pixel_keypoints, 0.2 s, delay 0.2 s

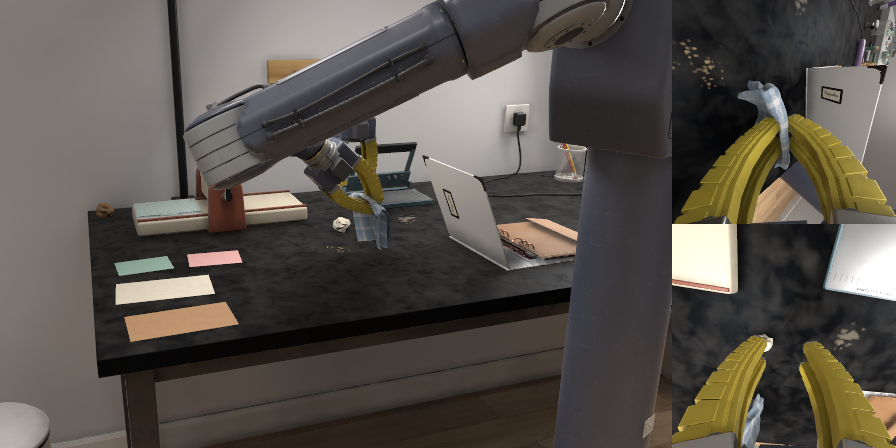R 40 -98 1611, -1 95 30, 93 -11 36, 45. L 73 -40 1379, 64 57 51, 63 -77 7, 3. Camera 1256, 0 -95 -30

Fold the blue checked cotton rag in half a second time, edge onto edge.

R517360500504438501527434499 L496417500539463501530480500
